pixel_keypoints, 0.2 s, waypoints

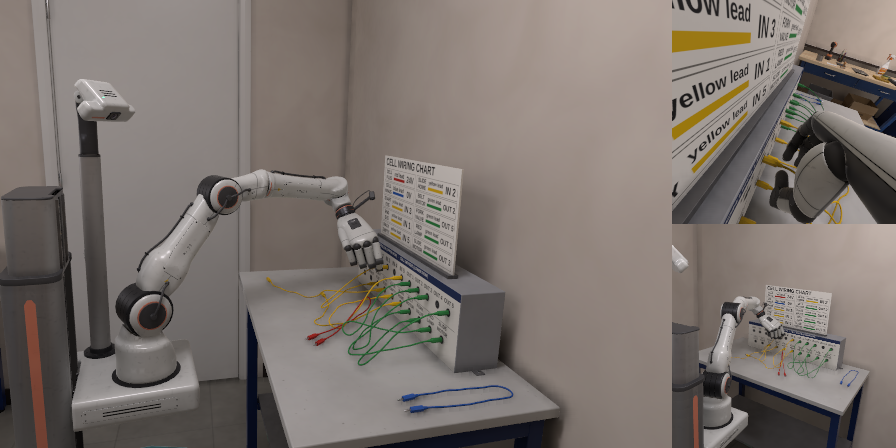R 126 147 1546, 29 92 28, 25 21 -95, 8, tips 24 46 155, 25 88 157, 9 61 105, -14 58 93, -30 56 84. Base. Camera 573, 4 -98 -20

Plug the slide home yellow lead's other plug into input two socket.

R528516500t500501500i500499500m500501501r500499501l500500501 B500500500
